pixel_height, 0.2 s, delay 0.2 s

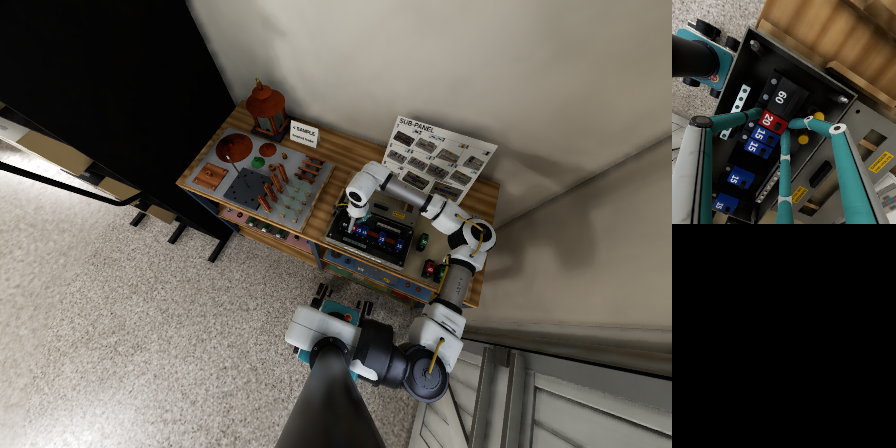R 81 909 370, 1 100 0, 40 -1 92, 31, tips 0 -43 200, 8 8 200, -9 8 200. Base. Camera 989, 0 93 37, 100 0 0

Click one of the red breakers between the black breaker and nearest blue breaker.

R354223066500500500484t500523496i496481497m505480495 B500500500
